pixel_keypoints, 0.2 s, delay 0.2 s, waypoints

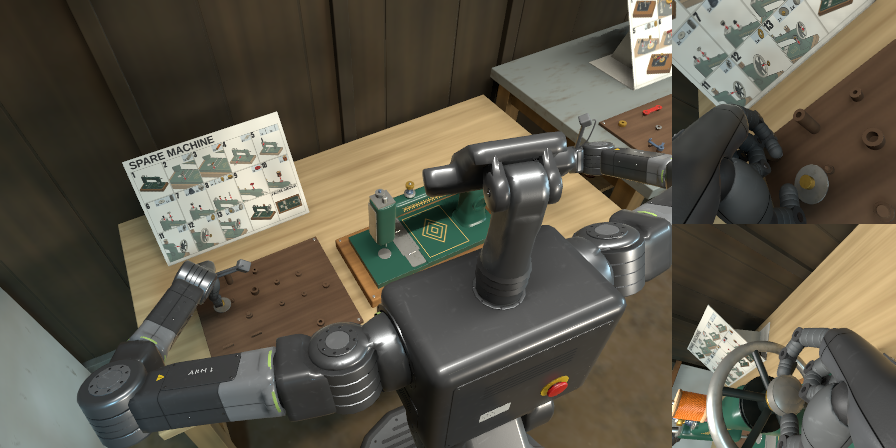R 411 -145 1216, -91 36 -22, -36 -42 83, 14, tips 6 27 107, 27 68 108, 6 45 70, -10 41 62, -21 40 56. L -290 169 1193, 8 66 75, 36 68 -64, 15, tips 17 -26 106, 17 -69 107, 6 -43 74, -10 -40 66, -21 -39 60. Base. Camera 1036, -8 -66 -75

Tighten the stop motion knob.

R703388501666413505660409497t512503497i492495497m500500499r500500500l500500500 L367558500382612499379592502t500500500i500500500m500500500r500500499l500500499 B500500500
